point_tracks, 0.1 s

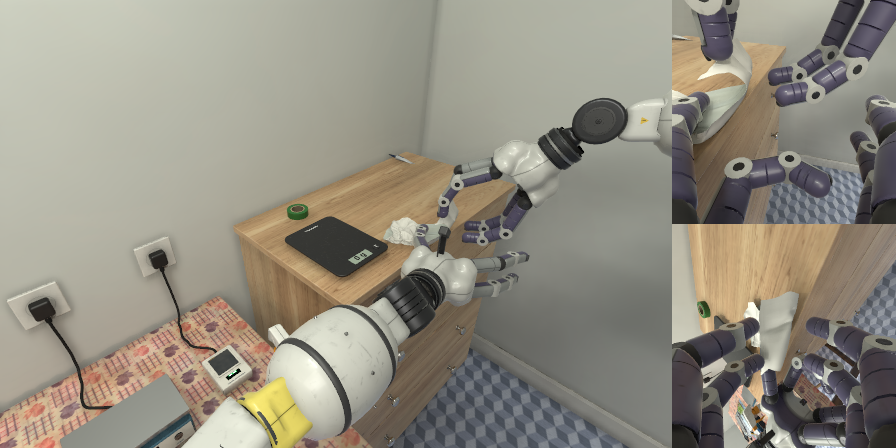R 305 -16 902, -59 53 61, 72 69 9, 63, tips 30 -45 235, 29 43 235, -29 43 235, -29 -43 235. L 318 72 906, 59 -23 77, 80 26 -54, 202, tips 29 125 233, 29 -116 236, -29 35 156, -29 117 235. Camera 1485, -2 -85 -52
0: (500.5, 187.6, 0.829)
1: (447.0, 204.8, 0.898)
2: (470.0, 227.9, 0.905)
3: (0.030, -0.045, 0.235)
4: (0.029, 0.043, 0.235)
5: (-0.029, 0.043, 0.235)
6: (-0.029, -0.043, 0.235)
10: (445.8, 267.6, 0.813)
11: (510.5, 266.4, 0.846)
12: (421.5, 239.6, 0.965)
13: (0.029, 0.125, 0.233)
14: (0.029, -0.116, 0.236)
15: (-0.029, 0.035, 0.156)
16: (-0.029, 0.117, 0.235)

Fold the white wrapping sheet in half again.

0: (494.5, 188.5, 0.836)
1: (444.8, 208.1, 0.906)
2: (461.0, 224.7, 0.912)
3: (0.030, -0.036, 0.232)
4: (0.029, 0.022, 0.230)
5: (-0.029, 0.022, 0.230)
6: (-0.029, -0.023, 0.230)
10: (445.9, 268.2, 0.814)
11: (510.9, 266.4, 0.846)
12: (421.8, 241.0, 0.968)
16: (-0.029, 0.117, 0.234)
